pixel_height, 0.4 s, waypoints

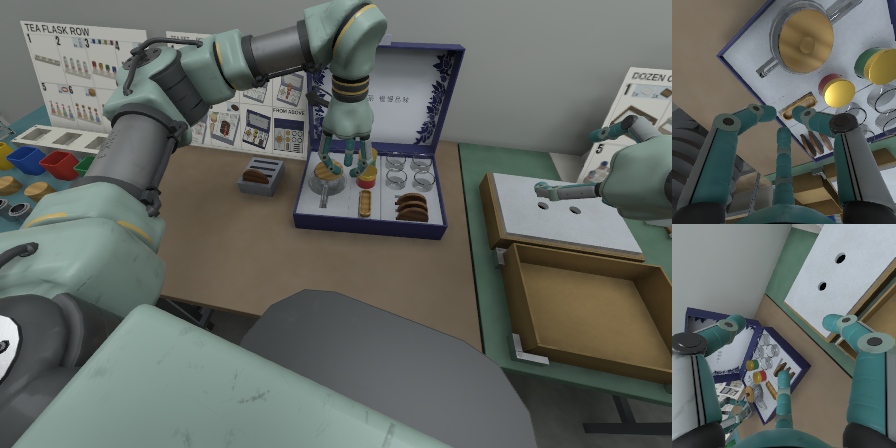R 375 273 301, 16 63 76, -16 78 -61, 95, tips 0 -56 147, 49 28 147, -48 28 147. L 21 366 430, -1 100 -3, 21 3 98, 22, tips 0 19 147, 17 -9 146, -16 -9 146. Base. Head 22 52. Camera 521, 0 79 61, 100 0 0

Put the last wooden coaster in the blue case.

R584174248500500500501t500500501i500500500m500500500 L276148151500500500499i500500500m500500500 B500500500 E501500
